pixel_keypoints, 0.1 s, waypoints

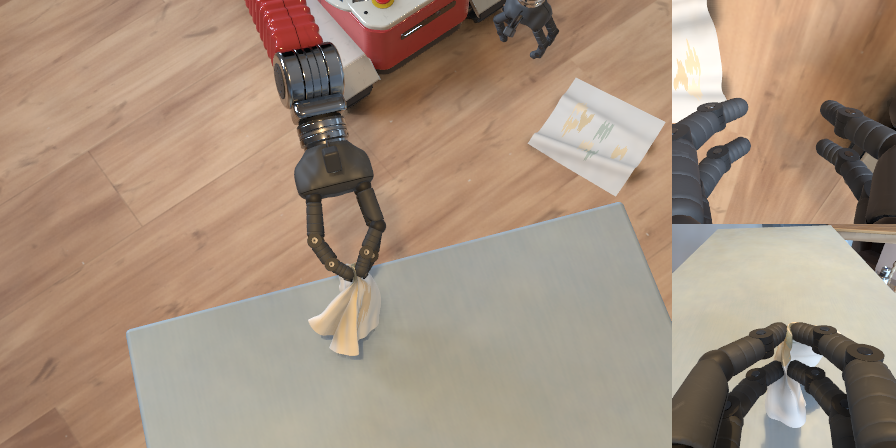R 24 50 1332, 24 97 -6, -97 24 -5, 0, tips 19 -4 147, 18 13 147, -18 9 148, -18 -7 148. L 395 -389 2356, 6 42 91, -81 -52 29, 57, tips 18 36 147, 18 -37 147, -18 -37 146, -18 37 146. Camera 2164, -6 -42 -91

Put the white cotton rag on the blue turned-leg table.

R500414510533555507517561507t500511495i500484493m500482492r500519491 L691173500669209501702237500t500501499i500500500m500501500r500499500
